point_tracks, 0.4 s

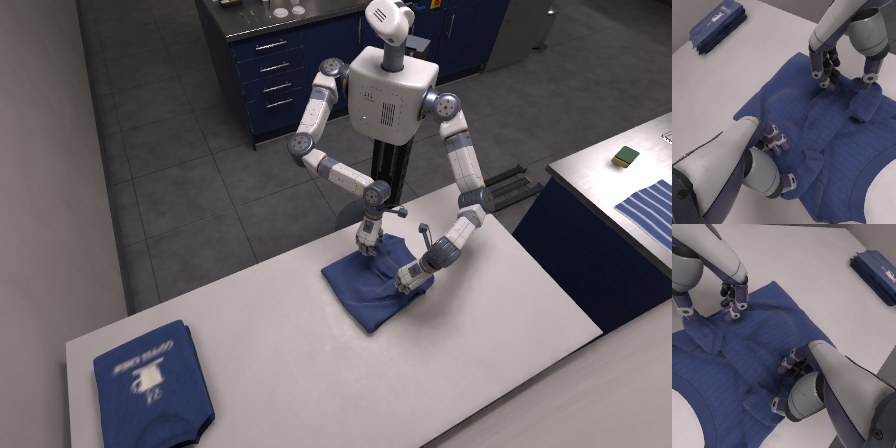R 147 79 1296, 30 45 84, -53 81 -24, 34, tips 15 22 124, 21 72 125, 4 72 125, -13 72 121, -28 74 109. L 251 182 1223, 22 38 90, 92 -39 -6, 34, tips 15 -22 124, 21 -71 126, 4 -72 125, -12 -72 122, -27 -74 109. Base. Camera 1183, 0 -59 -81
0: (368.6, 230.6, 1.195)
1: (380.0, 238.9, 1.302)
2: (372.3, 251.5, 1.289)
3: (0.015, 0.022, 0.124)
4: (0.021, 0.072, 0.125)
5: (0.004, 0.072, 0.125)
6: (-0.013, 0.072, 0.121)
7: (-0.028, 0.074, 0.109)
10: (408.0, 267.4, 1.115)
11: (416.7, 273.9, 1.222)
12: (401.8, 280.0, 1.225)
13: (0.015, -0.022, 0.124)
14: (0.021, -0.071, 0.126)
15: (0.004, -0.072, 0.125)
16: (-0.012, -0.072, 0.122)
17: (-0.027, -0.074, 0.109)
base: (0.000, 0.000, 0.000)

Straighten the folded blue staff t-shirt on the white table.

0: (367.7, 238.4, 1.228)
1: (379.3, 245.0, 1.336)
2: (371.9, 257.5, 1.324)
3: (0.014, 0.022, 0.124)
4: (0.021, 0.071, 0.125)
7: (-0.027, 0.074, 0.109)
10: (405.3, 273.9, 1.150)
11: (414.9, 279.4, 1.255)
12: (400.4, 285.4, 1.260)
